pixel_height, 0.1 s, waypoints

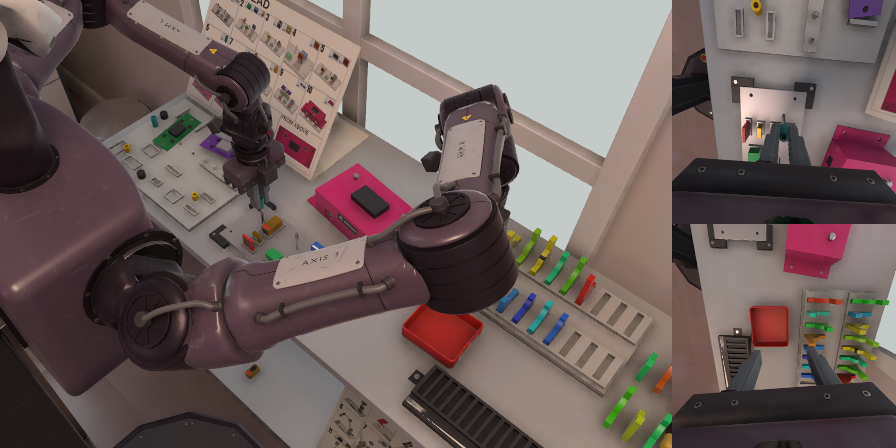R 205 835 628, 0 100 0, 59 0 81, 60. L -149 955 843, 1 100 0, 68 -1 73, 11. Base. Camera 1038, 0 77 63, 100 0 0

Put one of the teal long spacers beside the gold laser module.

R466250203 L259200079501501501489 B500499500
